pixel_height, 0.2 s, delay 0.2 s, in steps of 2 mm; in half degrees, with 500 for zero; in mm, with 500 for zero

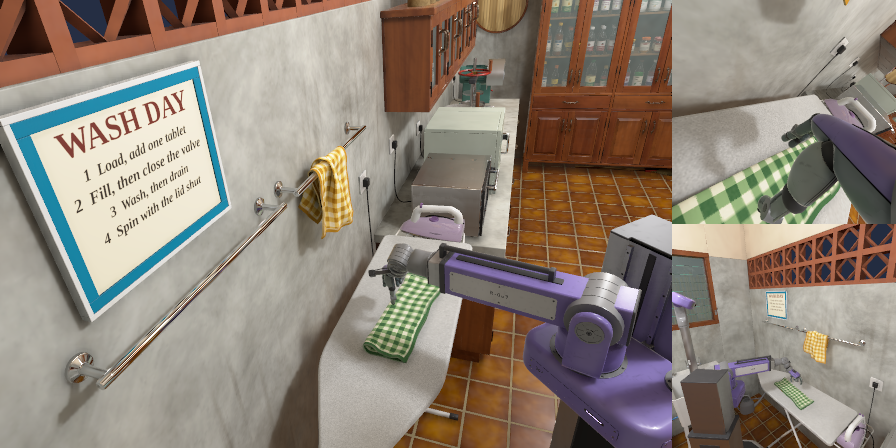R 99 914 1182, -1 100 -1, -10 1 99, 80, tips 15 0 122, 23 95 122, 6 95 123, -8 31 79, -18 32 71. Camera 1879, -4 48 88, 100 9 0

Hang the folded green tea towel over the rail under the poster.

R387310478499539499501t500500500i500500500m500500500r500500500l500500500
